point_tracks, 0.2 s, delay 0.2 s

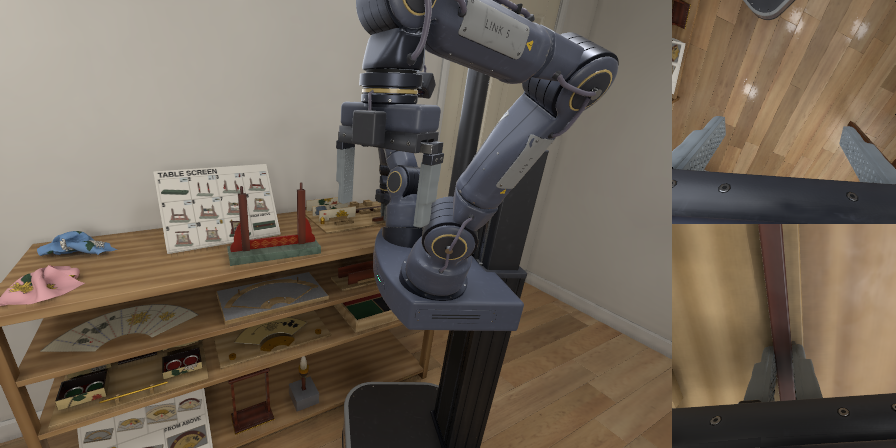R 222 -32 1529, -3 93 36, 45 33 -83, 15. L 57 -26 427, -3 93 36, 72 27 -64, 110. Base. Camera 544, 3 -93 -36
0: (385.9, 190.7, 1.486)
1: (381.4, 214.9, 1.543)
2: (385.7, 217.3, 1.514)
10: (387.7, 103.1, 0.384)
11: (424.9, 215.8, 0.386)
12: (342.1, 192.1, 0.469)
base: (0.000, 0.000, 0.000)

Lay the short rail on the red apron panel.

0: (375.0, 183.7, 1.451)
1: (372.0, 209.1, 1.503)
2: (374.4, 210.5, 1.486)
10: (388.0, 103.2, 0.384)
11: (425.2, 216.0, 0.385)
12: (342.3, 192.2, 0.468)
